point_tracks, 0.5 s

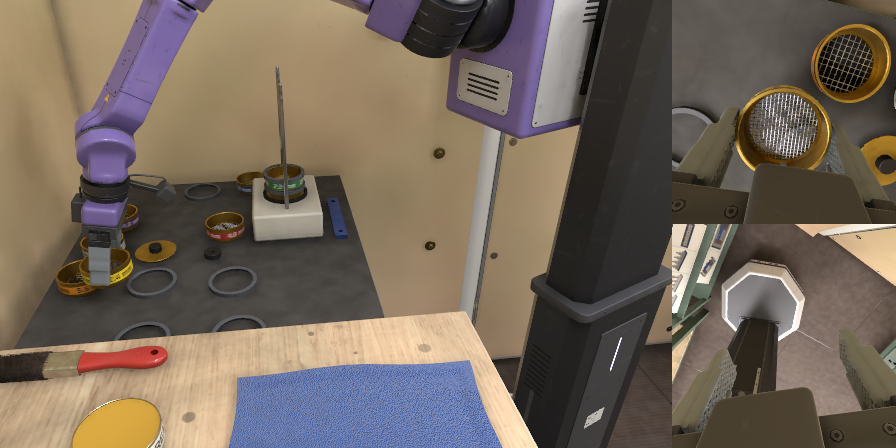R 313 -360 1068, 1 87 49, 66 -37 65, 94. L -375 62 862, -19 87 45, -16 -48 86, 77. Base. Camera 1339, -1 -87 -49
0: (498.7, -20.8, 1.009)
1: (476.4, 48.9, 1.031)
2: (502.9, 40.3, 1.105)
10: (104.7, 195.4, 0.808)
11: (111.0, 245.7, 0.904)
12: (98.5, 278.4, 0.821)
base: (0.000, 0.000, 0.000)

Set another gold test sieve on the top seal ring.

0: (498.9, -20.8, 1.009)
1: (476.5, 48.8, 1.031)
2: (502.9, 40.3, 1.105)
10: (164.5, 141.8, 0.890)
11: (166.9, 195.1, 0.982)
12: (163.4, 216.7, 0.909)
